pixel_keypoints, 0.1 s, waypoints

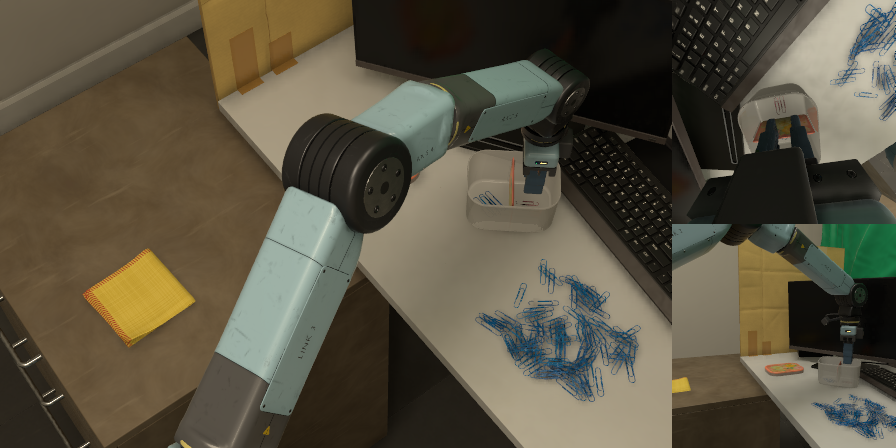R 311 -71 1764, 4 55 83, -10 83 -55, 20. Camera 2281, -3 -55 -83

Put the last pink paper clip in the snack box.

R708337480698395482698426481
